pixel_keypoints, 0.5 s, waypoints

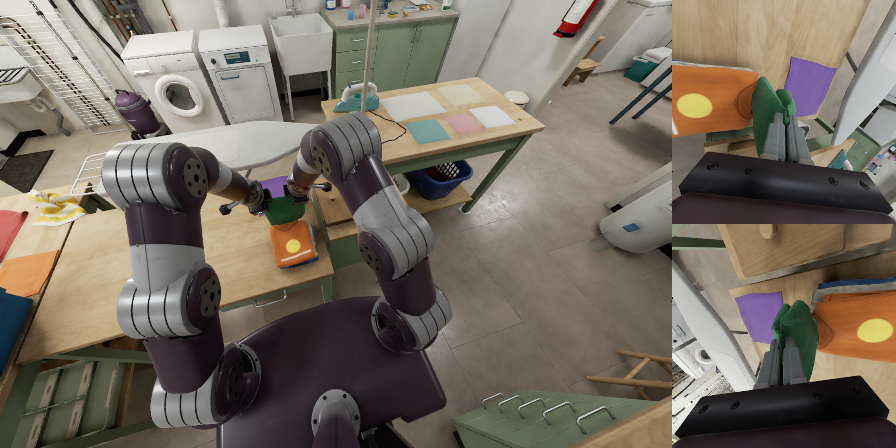R -143 -102 809, -23 11 97, 21 98 -6, 7. L -253 -73 788, -5 7 100, -30 -95 5, 7. Base. Camera 1639, 0 -55 -83

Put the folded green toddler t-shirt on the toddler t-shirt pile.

R476528499470515495471522500 L433546500438528496440535501 B500500500
